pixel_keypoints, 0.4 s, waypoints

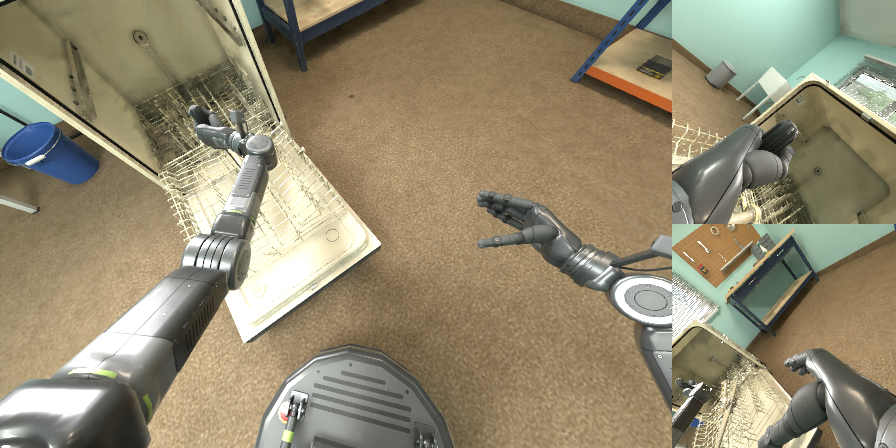R 293 -11 440, -90 -12 42, 33 -81 49, 96, tips 15 -12 123, 21 106 124, 4 106 125, -13 107 122, -28 104 102. L -363 -316 625, -39 -84 37, 92 -36 15, 0, tips 37 -77 93, 20 -41 68, 6 -38 67, -10 -36 57, -28 -33 57. Camera 801, -11 -41 -91

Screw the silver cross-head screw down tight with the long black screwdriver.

R728501500t500500500i500500500m500500500r500500500l500500500 L371380509385329501379329507t496494494i502500492m501497496r498494505l500500499
